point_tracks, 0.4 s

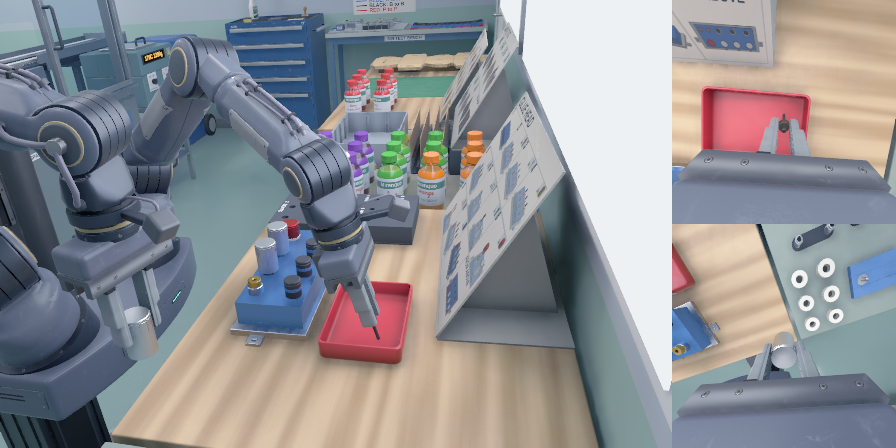R -224 113 613, 6 90 44, -47 41 -78, 33. L 47 127 778, 32 87 36, -22 44 -87, 15. Base. Camera 475, -7 -90 -44
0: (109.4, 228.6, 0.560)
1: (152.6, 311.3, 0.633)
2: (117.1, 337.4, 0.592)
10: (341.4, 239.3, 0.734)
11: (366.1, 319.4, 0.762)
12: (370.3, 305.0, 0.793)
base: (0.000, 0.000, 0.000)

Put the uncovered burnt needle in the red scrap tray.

0: (109.3, 228.4, 0.560)
1: (142.1, 318.7, 0.621)
2: (128.4, 328.8, 0.605)
10: (333.3, 249.9, 0.745)
11: (353.9, 328.6, 0.776)
12: (358.4, 315.1, 0.805)
